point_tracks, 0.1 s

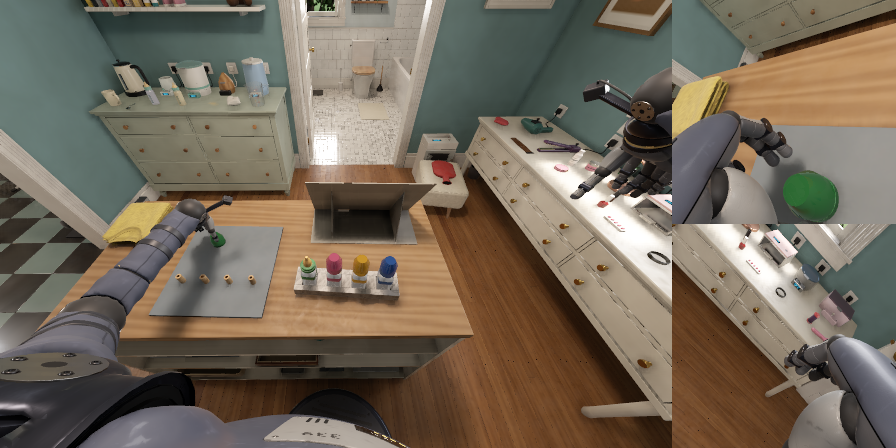R 556 -72 471, 0 68 74, 97 -17 15, 96, tips 15 -12 123, 21 106 124, 4 106 125, -13 107 122, -28 104 102. L -455 31 826, 0 67 74, 62 58 -53, 60, tips 15 -9 124, 24 -84 125, 6 -84 125, -10 -40 66, -21 -39 60. Base. Camera 705, 0 -67 -74
0: (659.9, 133.5, 0.383)
1: (577.0, 193.1, 0.463)
2: (620.6, 184.8, 0.480)
3: (0.015, -0.012, 0.123)
4: (0.021, 0.106, 0.124)
5: (0.004, 0.106, 0.125)
6: (-0.013, 0.107, 0.122)
7: (-0.028, 0.104, 0.102)
10: (196.6, 207.8, 0.738)
11: (215.2, 237.9, 0.805)
12: (208.0, 225.0, 0.847)
13: (0.015, -0.009, 0.124)
14: (0.024, -0.084, 0.125)
15: (0.006, -0.084, 0.125)
16: (-0.010, -0.040, 0.066)
17: (-0.021, -0.039, 0.060)
base: (0.000, 0.000, 0.000)

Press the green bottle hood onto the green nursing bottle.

0: (660.0, 133.6, 0.383)
1: (577.1, 193.1, 0.463)
2: (620.7, 184.9, 0.481)
10: (199.8, 212.3, 0.753)
11: (217.7, 241.5, 0.821)
12: (210.6, 228.6, 0.863)
13: (0.014, -0.010, 0.124)
